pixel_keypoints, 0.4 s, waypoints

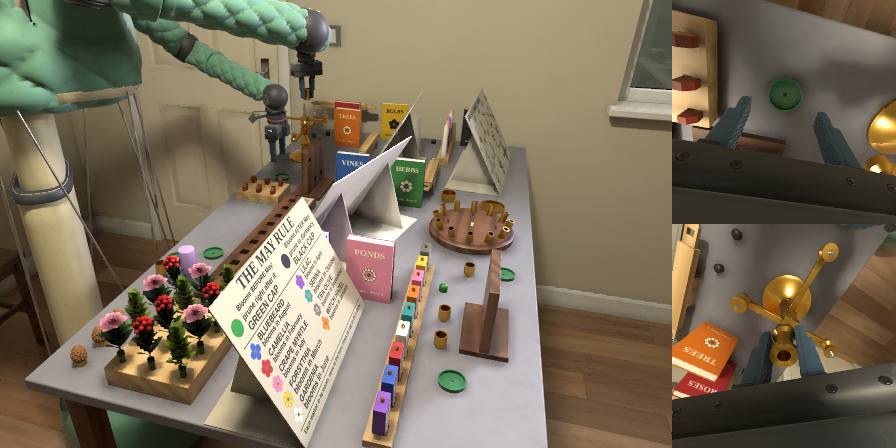R -108 -486 1959, 0 88 47, -90 21 -39, 25. L -208 -248 1871, 0 89 46, 29 -44 85, 71. Base. Camera 750, 0 -88 -47

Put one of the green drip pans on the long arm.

R468258507473305506464306508 L440347500 B500500500
